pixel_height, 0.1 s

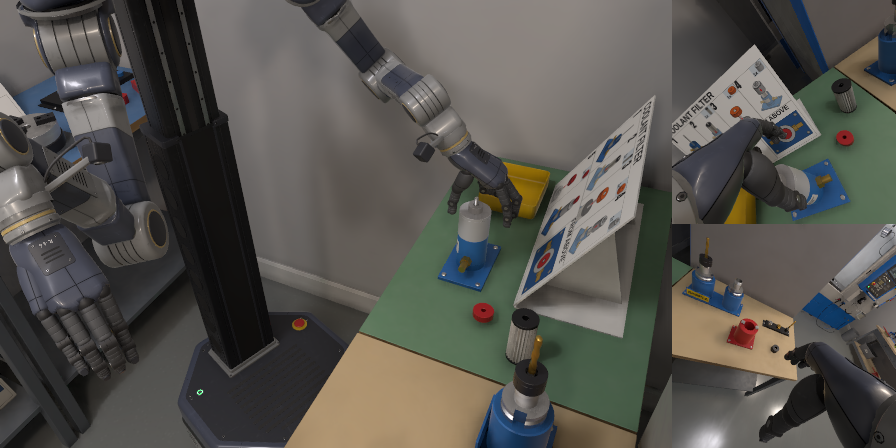R -312 508 457, 0 100 0, 65 0 -76, 96, tips 15 -12 123, 21 106 124, 4 106 125, -13 107 122, -28 104 102. L 219 675 845, 0 100 0, -92 1 39, 87, tips 15 4 124, 24 -98 125, 6 -98 126, -10 -40 65, -22 -39 58. Base. Camera 838, -5 63 78, 100 7 0

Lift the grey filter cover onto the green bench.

R104328330 L476201164501508501499t500500500i500501500m500500500r500500500l500500501 B500500500
